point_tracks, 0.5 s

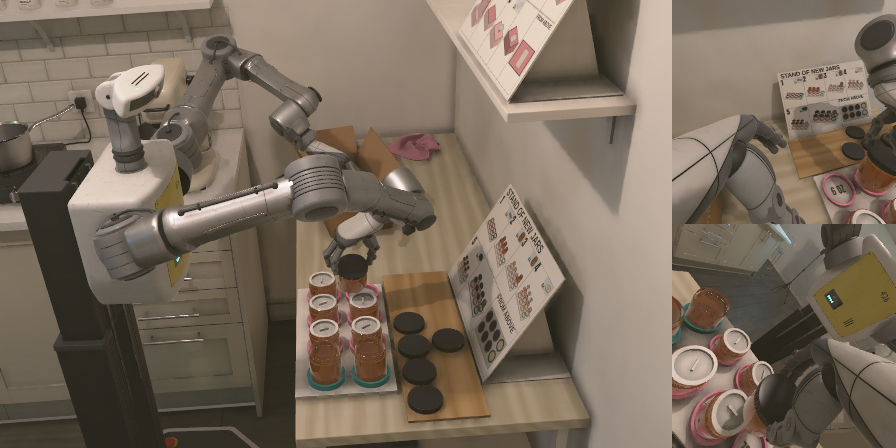R 40 95 1694, -1 72 70, -98 14 -16, 65, tips 12 11 134, 26 93 135, 6 93 136, -11 47 60. L 5 -77 1852, 11 99 5, -99 11 -8, 94, tips 10 4 134, 26 -106 136, 7 -106 135, -11 -43 71. Base. Camera 1101, -5 -86 -50
0: (353.5, 226.9, 1.611)
1: (369.6, 260.6, 1.701)
2: (334.4, 266.1, 1.687)
3: (0.012, 0.011, 0.134)
4: (0.026, 0.093, 0.135)
5: (0.006, 0.093, 0.136)
6: (-0.011, 0.047, 0.060)
10: (332.0, 146.6, 1.846)
11: (315.2, 195.6, 1.847)
12: (359.0, 190.7, 1.856)
13: (0.010, 0.004, 0.134)
14: (0.026, -0.106, 0.136)
15: (0.007, -0.106, 0.135)
16: (-0.011, -0.043, 0.071)
base: (0.000, 0.000, 0.000)

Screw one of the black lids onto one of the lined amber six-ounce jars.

0: (358.7, 208.5, 1.711)
1: (365.2, 243.9, 1.799)
2: (354.2, 258.3, 1.744)
3: (0.016, 0.049, 0.126)
4: (0.023, 0.070, 0.133)
5: (0.007, 0.074, 0.132)
6: (-0.011, 0.046, 0.061)
10: (338.1, 131.5, 1.933)
11: (321.4, 178.0, 1.950)
12: (363.0, 173.6, 1.958)
